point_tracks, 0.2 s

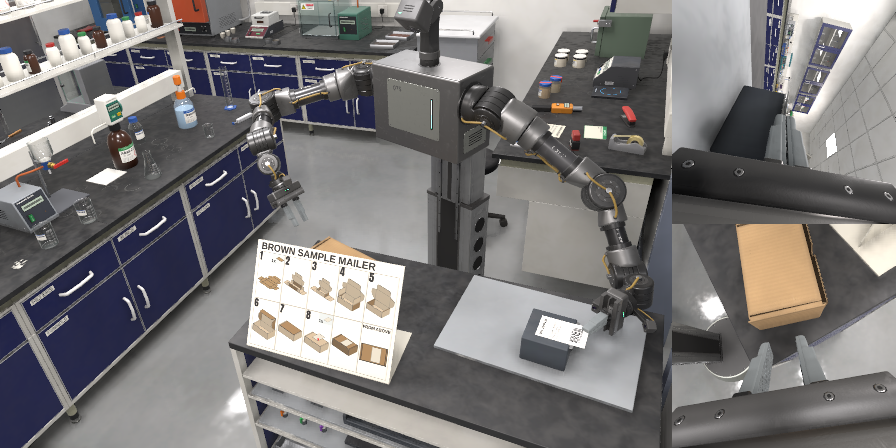R -119 -13 1832, 47 88 9, -71 44 -55, 30. L 623 261 1377, -82 40 -41, -14 -83 -54, 0. Base. Camera 1995, -9 -84 -54
0: (281.2, 187.0, 1.822)
1: (304.5, 215.9, 1.846)
2: (293.2, 222.5, 1.818)
10: (616.6, 306.1, 1.426)
11: (587.4, 325.8, 1.371)
12: (586.5, 331.6, 1.382)
base: (0.000, 0.000, 0.000)

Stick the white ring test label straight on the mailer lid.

0: (281.2, 187.1, 1.821)
1: (304.5, 216.0, 1.845)
2: (293.2, 222.6, 1.818)
10: (616.8, 304.8, 1.425)
11: (587.2, 325.6, 1.372)
12: (587.0, 331.9, 1.383)
